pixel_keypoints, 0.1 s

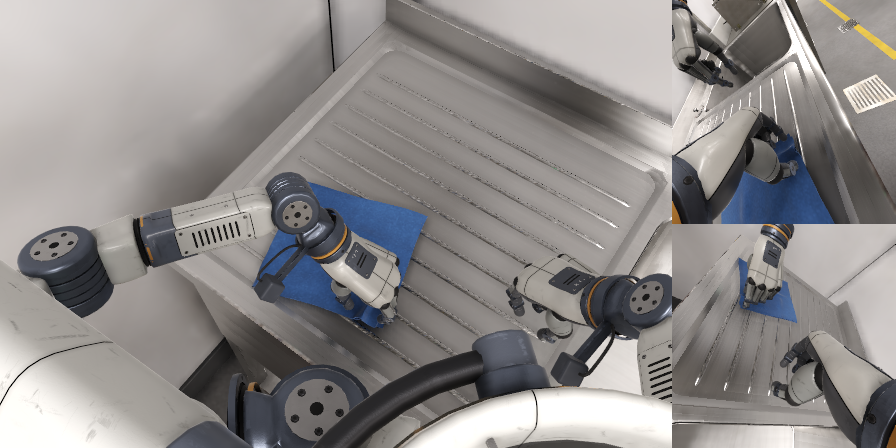R 247 122 801, 6 51 86, -59 -67 45, 14, tips 15 26 124, 15 67 126, 6 43 74, -10 40 66, -21 39 59. L 41 121 891, 3 50 86, -91 -35 23, 21, tips 15 -21 124, 15 -72 125, 6 -44 74, -10 -40 66, -21 -39 60. Camera 846, -5 -51 -86

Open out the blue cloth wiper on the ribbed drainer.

R715580500704659499683626501t500500500i500500500m500500500r500500500l500500500 L526568503503612507551641497t500526500i500468498m500500500r500500500l500500500
